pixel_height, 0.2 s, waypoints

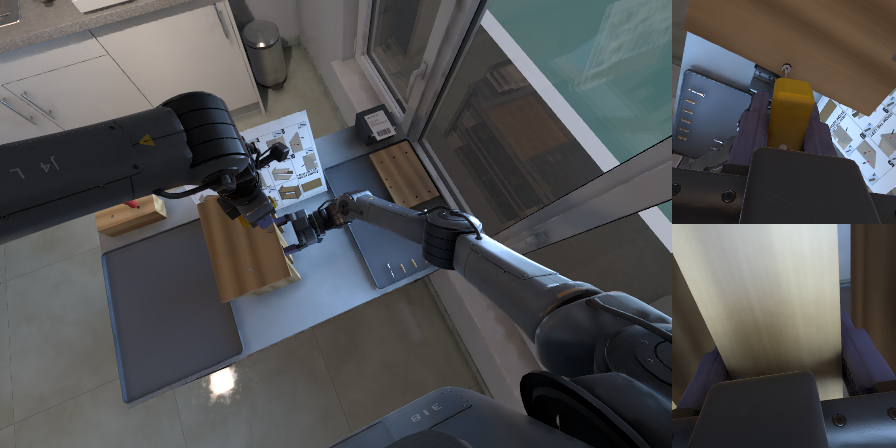R -182 767 215, -92 0 -39, -39 0 92, 74. L -152 549 208, 0 100 -1, -61 1 79, 26. Base. Camera 964, 0 94 33, 100 0 0

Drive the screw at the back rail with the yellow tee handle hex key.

R269241196500500500490 L260214415500448501474 B500500500
